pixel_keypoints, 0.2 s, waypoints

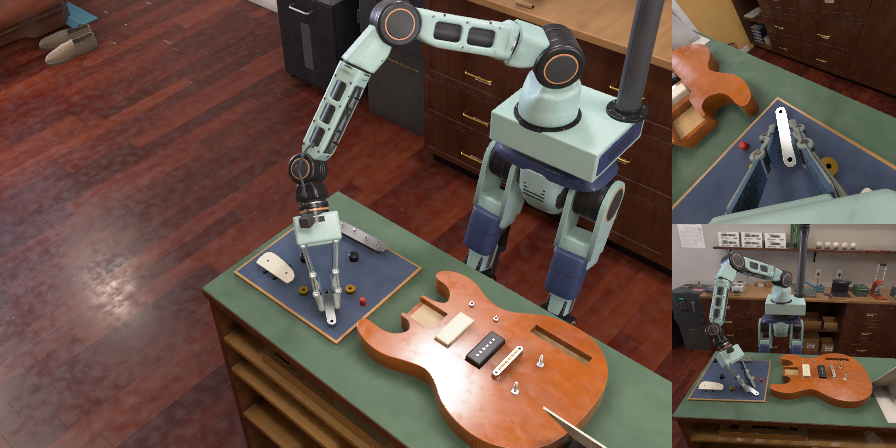R -16 160 1645, 15 99 -7, -99 15 -5, 18. Base. Camera 2097, -7 -74 -67

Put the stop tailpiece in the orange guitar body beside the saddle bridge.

R482519493497602493483605493 B500500500
